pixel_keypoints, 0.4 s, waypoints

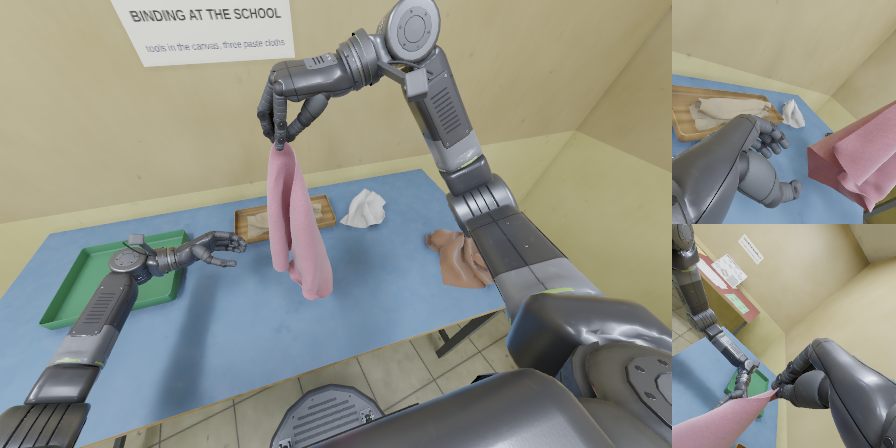R -88 -131 360, -50 59 64, -82 -8 -57, 0, tips 12 43 125, 22 46 124, 3 51 126, -12 47 122, -28 50 110. L -264 78 611, 94 32 10, -17 71 -68, 45, tips 15 -17 124, 21 -77 125, 4 -77 125, -13 -78 121, -27 -79 110. Base. Camera 663, 0 -69 -73

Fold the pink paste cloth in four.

R479253514451379485440376476t505517494i498493497m501495497r500500500l500500500 L360517503395560492409528500t500500500i500500500m500500500r500501501l499501500 B500500500
